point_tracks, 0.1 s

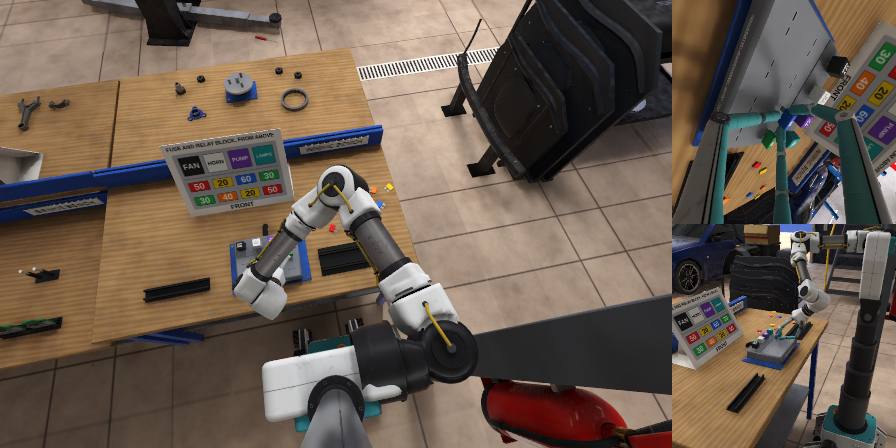R -220 122 1104, -15 -29 95, -13 -94 -31, 21, tips 0 -12 196, 19 5 198, -18 5 198. Base. Camera 1138, 0 -41 -91
0: (271.4, 272.1, 0.990)
1: (274.0, 262.5, 1.110)
2: (271.8, 252.0, 1.098)
3: (0.000, -0.012, 0.196)
4: (0.019, 0.005, 0.198)
5: (-0.018, 0.005, 0.198)
base: (0.000, 0.000, 0.000)

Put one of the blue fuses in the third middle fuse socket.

0: (271.5, 272.5, 0.996)
1: (273.7, 261.0, 1.114)
2: (272.3, 254.3, 1.106)
3: (0.000, -0.013, 0.196)
4: (0.005, 0.003, 0.194)
5: (-0.004, 0.002, 0.194)
